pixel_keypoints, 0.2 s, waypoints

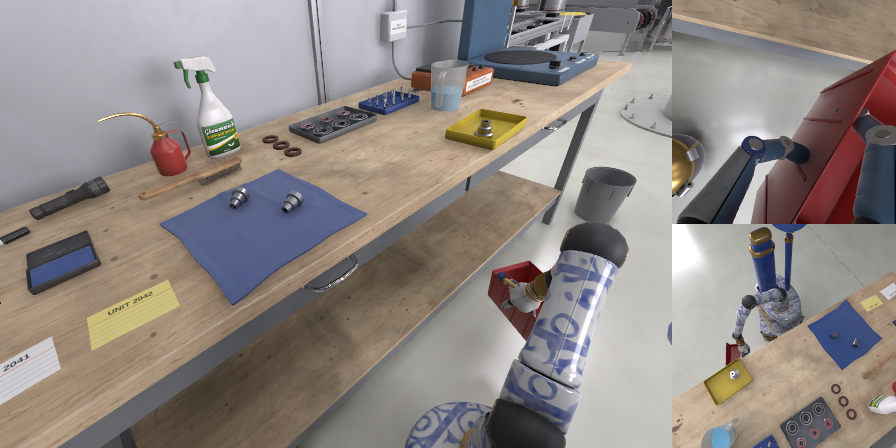R 551 271 1088, -17 48 86, 93 -21 31, 85, tips 0 21 122, 52 42 145, -52 37 146. Camera 1306, -8 -80 -60

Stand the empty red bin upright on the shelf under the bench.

R677600521644625515663609518t500512480i499485501m501493501
